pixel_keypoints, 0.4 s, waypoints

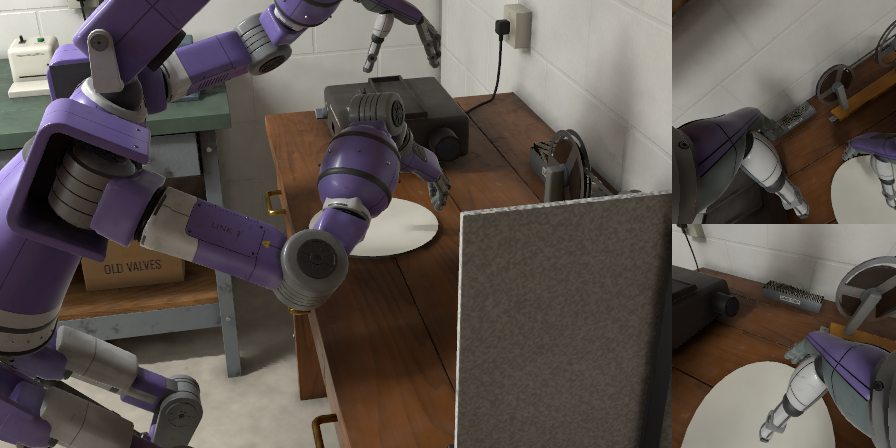R 118 -54 1568, -22 64 74, 96 2 27, 96, tips 15 -12 123, 21 106 124, 4 106 125, -13 107 122. L 114 -280 1564, 4 89 46, -99 11 -12, 96, tips 15 12 123, 21 -106 124, 4 -106 125, -13 -107 122. Camera 738, -4 -89 -46

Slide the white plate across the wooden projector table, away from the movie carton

R546355557507437551565424552t500500500 L563157500
